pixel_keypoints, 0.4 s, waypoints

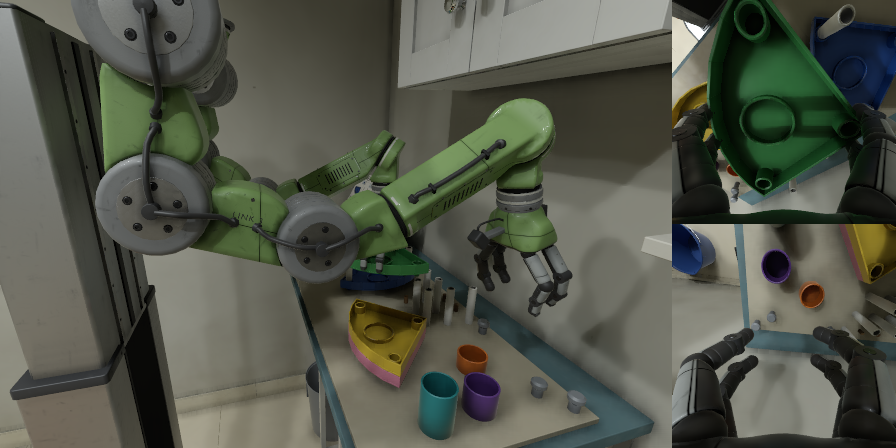R 297 108 539, 20 91 37, -40 -27 87, 65, tips 18 -41 146, 18 40 146, -18 40 146, -18 -40 146. L 114 78 819, 1 96 29, 42 -26 87, 126, tips 22 80 142, 18 -81 141, -18 -80 141, -18 80 142. Base. Camera 478, 0 -96 -29

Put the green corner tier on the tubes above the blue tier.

R680498500707617495657580504i500500500m500500500r500500500 L543452613537504608547530611t494463508i503556507m503554507r503446507 B500500500
